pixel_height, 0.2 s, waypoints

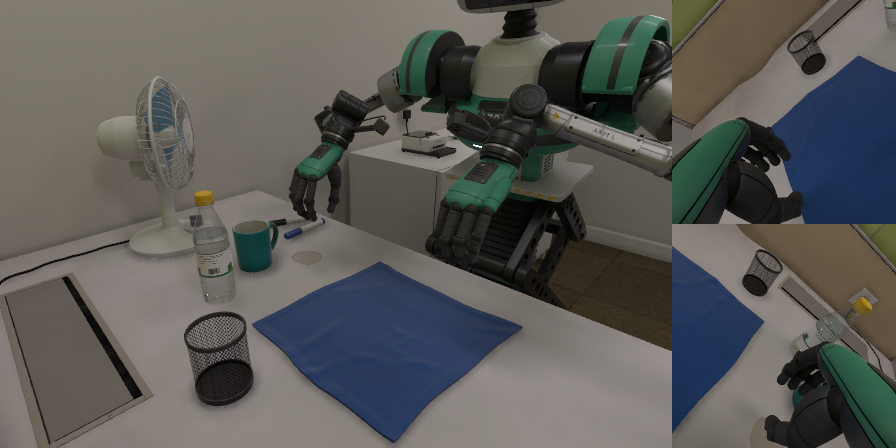R -39 305 784, 0 100 0, -71 0 -70, 39, tips 15 23 123, 21 75 125, 4 78 125, -12 77 122, -27 79 109. L 181 284 555, 0 100 0, 78 -1 63, 39, tips 16 -23 123, 21 -75 125, 4 -78 125, -12 -77 122, -27 -79 110. Camera 441, -1 39 92, 100 3 0

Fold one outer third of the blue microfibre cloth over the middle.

R342226104499499500501t499497501i500499500m500498500r500499500l500499500 L467270112500502500501t499503501i500501500m500502500r500501500l500502500
